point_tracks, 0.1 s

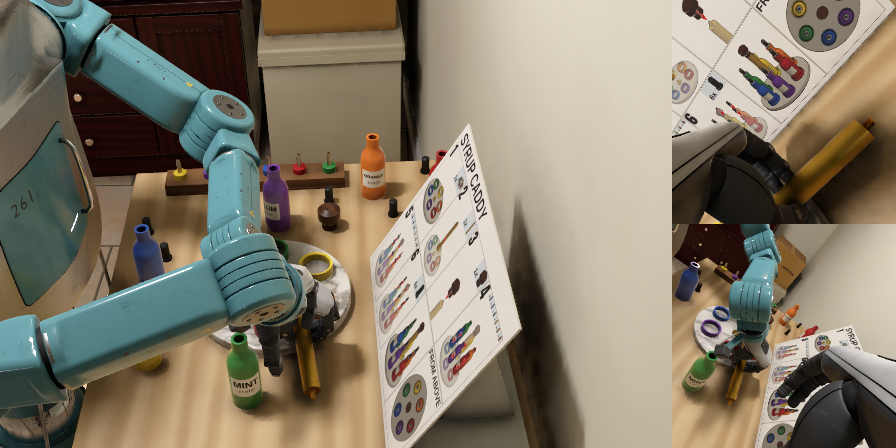R -56 133 1038, 4 77 64, 28 -62 73, 60, tips 15 9 124, 21 84 125, 4 84 125. L -50 162 1347, -12 63 76, -98 5 -20, 19, tips 15 -31 124, 22 -65 125, 4 -66 125. Base. Camera 1026, -4 -77 -64
0: (278.1, 261.7, 0.961)
1: (274.6, 365.5, 1.009)
2: (297.0, 315.2, 1.067)
3: (0.015, 0.009, 0.124)
4: (0.021, 0.084, 0.125)
5: (0.004, 0.084, 0.125)
10: (308.8, 285.4, 1.255)
11: (287.6, 333.6, 1.343)
12: (314.0, 331.6, 1.351)
13: (0.015, -0.031, 0.124)
14: (0.022, -0.065, 0.125)
15: (0.004, -0.066, 0.125)
base: (0.000, 0.000, 0.000)

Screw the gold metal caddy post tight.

0: (278.0, 261.8, 0.961)
1: (274.4, 365.6, 1.009)
2: (296.9, 315.2, 1.067)
3: (0.015, 0.010, 0.124)
4: (0.021, 0.083, 0.125)
5: (0.004, 0.083, 0.125)
10: (308.8, 282.4, 1.250)
11: (292.6, 330.6, 1.339)
12: (309.2, 329.3, 1.344)
13: (0.017, -0.047, 0.119)
14: (0.021, -0.053, 0.121)
15: (0.004, -0.061, 0.123)
